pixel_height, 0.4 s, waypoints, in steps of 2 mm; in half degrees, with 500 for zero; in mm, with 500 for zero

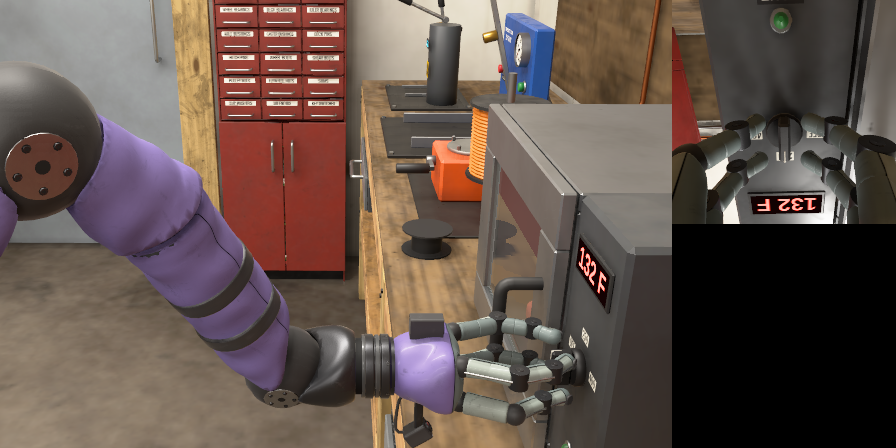R 202 385 599, 100 0 -1, 1 0 100, 29, tips 19 -23 147, 18 22 147, -18 22 147, -18 -22 147. Camera 1456, 0 37 93, 100 0 0

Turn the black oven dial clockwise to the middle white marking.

R542365536500500500507t500497500i500503500m500503500r500497500
